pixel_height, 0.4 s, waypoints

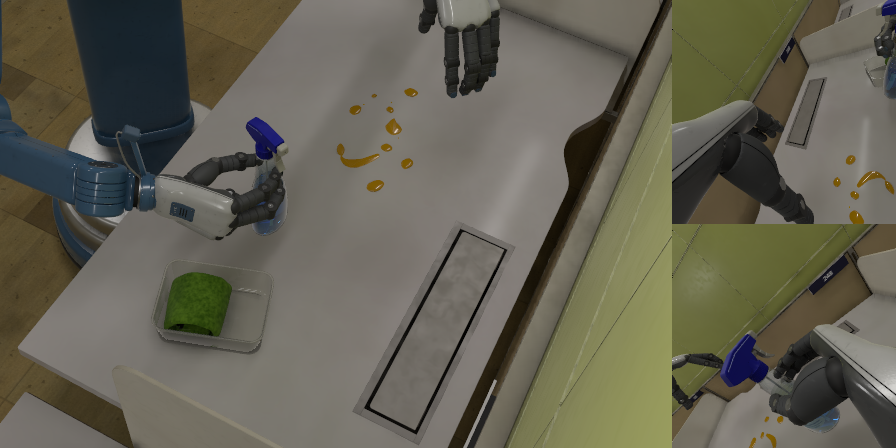R -39 1250 978, 71 20 68, 68 6 -73, 29, tips 21 39 176, 34 86 178, 9 93 178, -14 60 80, -31 60 72. L 272 1184 1212, 0 100 0, -31 0 95, 136, tips 21 15 175, 30 -148 177, 6 -149 178, -18 -150 173, -40 -147 146. Camera 1493, 6 82 57, 100 -7 0

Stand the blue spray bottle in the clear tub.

R249214244499501500485t504532490i497487496m499484493r500500500l501499501 L439054309
